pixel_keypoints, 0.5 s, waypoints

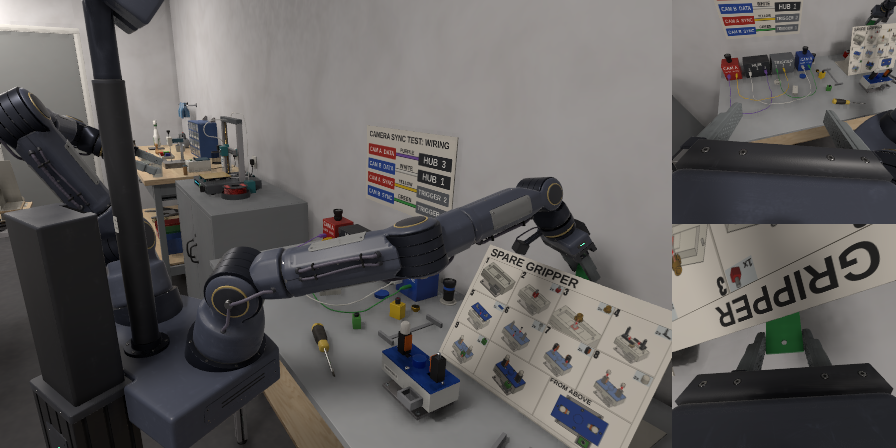R 541 101 947, 60 72 34, -17 -30 94, 48. L -512 -166 1229, 87 35 35, 23 35 -91, 110. Base. Camera 1497, 0 -95 -30

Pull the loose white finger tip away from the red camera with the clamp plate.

R725510494758577500739561490 L275385501316419501323404500 B500500500
